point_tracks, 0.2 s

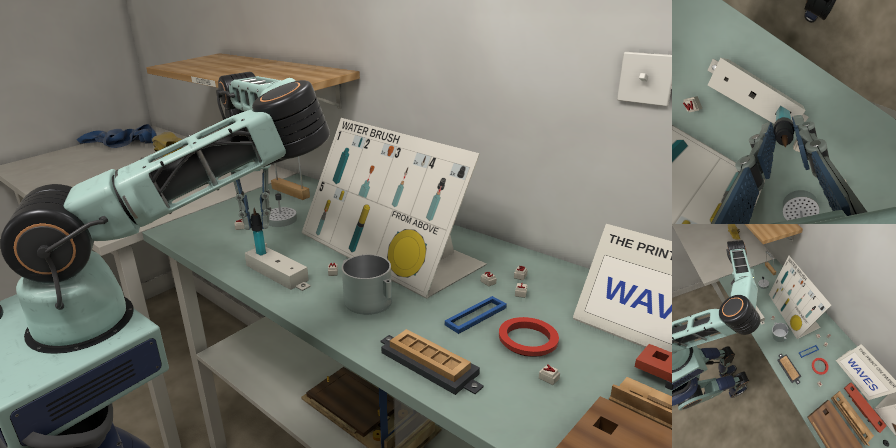R -175 -12 1260, 6 90 43, -100 6 1, 26. Base. Camera 638, -7 -90 -43
0: (248.1, 165.7, 1.208)
1: (265.5, 216.7, 1.260)
2: (244.6, 218.0, 1.260)
base: (0.000, 0.000, 0.000)

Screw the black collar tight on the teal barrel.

0: (248.1, 165.7, 1.208)
1: (263.5, 218.0, 1.254)
2: (246.7, 216.7, 1.266)
